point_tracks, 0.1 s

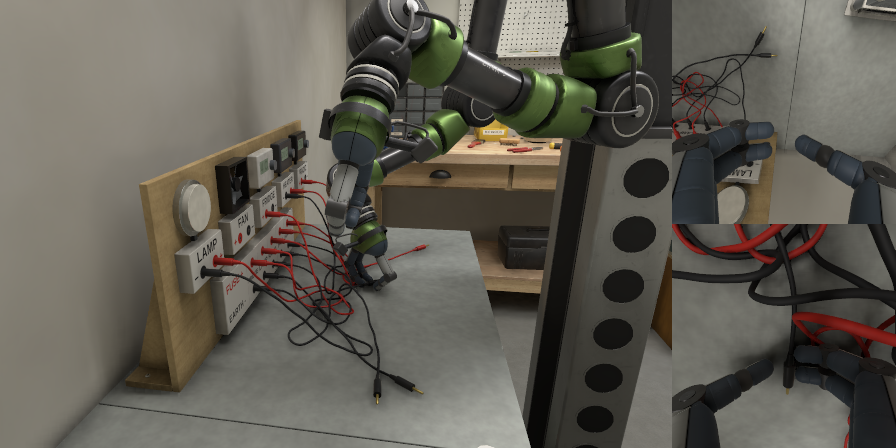R 77 139 977, 8 94 33, -63 -21 75, 20, tips 0 -19 129, 12 18 131, -12 18 131. L 2 7 524, -20 91 36, -18 33 -93, 20, tips 0 19 129, 12 -18 130, -12 -18 130. Base. Camera 1252, -2 -95 -33
0: (367.5, 235.4, 0.937)
1: (376.7, 289.4, 0.962)
2: (364.2, 283.6, 0.991)
3: (0.000, -0.019, 0.129)
4: (0.012, 0.018, 0.131)
5: (-0.012, 0.018, 0.131)
10: (359.3, 128.0, 0.481)
11: (333.6, 235.1, 0.505)
12: (339.7, 223.4, 0.543)
13: (0.000, 0.019, 0.129)
14: (0.012, -0.018, 0.130)
15: (-0.012, -0.018, 0.130)
base: (0.000, 0.000, 0.000)

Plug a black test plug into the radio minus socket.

0: (367.1, 236.6, 0.942)
1: (375.7, 290.6, 0.966)
2: (363.9, 284.5, 0.997)
4: (0.012, 0.017, 0.130)
5: (-0.012, 0.019, 0.131)
10: (359.6, 127.8, 0.481)
11: (333.7, 234.9, 0.506)
12: (339.8, 223.3, 0.543)
14: (0.012, -0.019, 0.130)
15: (-0.012, -0.019, 0.130)
